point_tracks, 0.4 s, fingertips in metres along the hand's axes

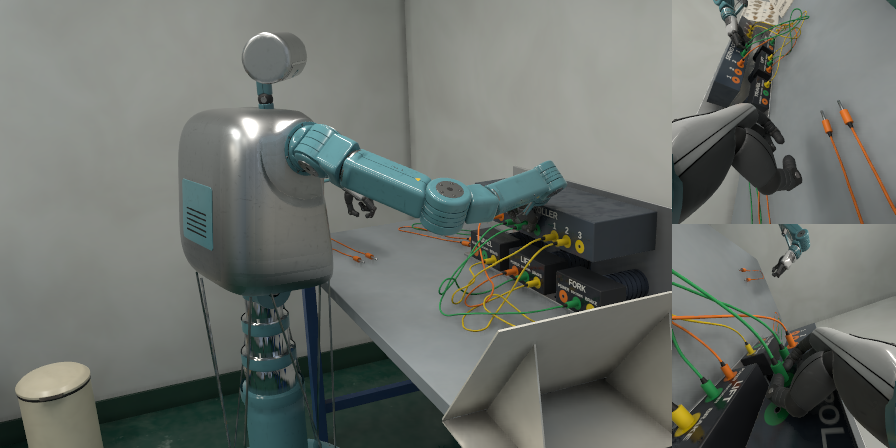R 471 8 1690, 33 73 60, -46 -43 78, 3, tips 22 33 107, 18 58 108, 6 46 63. L 85 -19 2089, 22 87 45, -78 -11 61, 13, tips 18 -27 106, 17 -66 108, 7 -44 74. Base. Camera 653, -7 -96 -26
0: (514.6, 189.9, 1.618)
1: (525.9, 228.2, 1.681)
2: (519.6, 224.2, 1.699)
3 thumb: (0.022, 0.033, 0.107)
4 index: (0.018, 0.058, 0.108)
5 middle: (0.006, 0.046, 0.063)
10: (354.2, 182.3, 2.035)
11: (358.2, 216.3, 2.099)
12: (366.7, 217.4, 2.079)
13 thumb: (0.018, -0.027, 0.106)
14 index: (0.017, -0.066, 0.108)
15 middle: (0.007, -0.044, 0.074)
base: (0.000, 0.000, 0.000)

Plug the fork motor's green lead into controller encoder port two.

0: (513.8, 190.0, 1.618)
1: (525.6, 228.3, 1.681)
2: (519.1, 224.1, 1.700)
3 thumb: (0.022, 0.032, 0.107)
4 index: (0.018, 0.059, 0.108)
5 middle: (0.007, 0.046, 0.063)
10: (354.7, 182.4, 2.036)
11: (358.7, 216.4, 2.099)
12: (367.0, 217.6, 2.080)
